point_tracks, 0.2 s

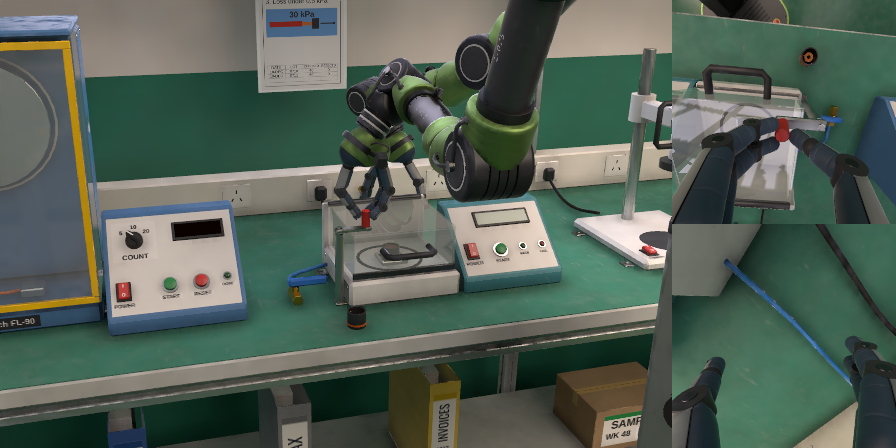R 133 -60 1746, 0 94 34, -87 -17 47, 126, tips 0 -75 146, 12 74 147, -12 74 147. L 52 -25 1402, 0 94 34, -97 9 -24, 10, tips 0 14 145, 12 -14 146, -12 -11 145. Camera 636, 0 -94 -34
0: (394.7, 145.1, 1.706)
1: (423.0, 201.5, 1.712)
2: (365.1, 191.7, 1.781)
3: (0.000, -0.075, 0.146)
4: (0.012, 0.074, 0.147)
5: (-0.012, 0.074, 0.147)
10: (363.9, 145.2, 1.361)
11: (355.4, 209.9, 1.399)
12: (371.0, 208.5, 1.406)
13: (0.000, 0.014, 0.145)
14: (0.012, -0.014, 0.146)
15: (-0.012, -0.011, 0.145)

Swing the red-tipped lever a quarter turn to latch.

0: (394.7, 145.1, 1.704)
1: (423.0, 201.5, 1.711)
2: (365.0, 191.7, 1.780)
10: (363.7, 134.7, 1.353)
11: (353.5, 200.2, 1.390)
12: (372.5, 198.6, 1.399)
13: (0.000, 0.018, 0.145)
14: (0.012, -0.017, 0.145)
15: (-0.012, -0.016, 0.145)
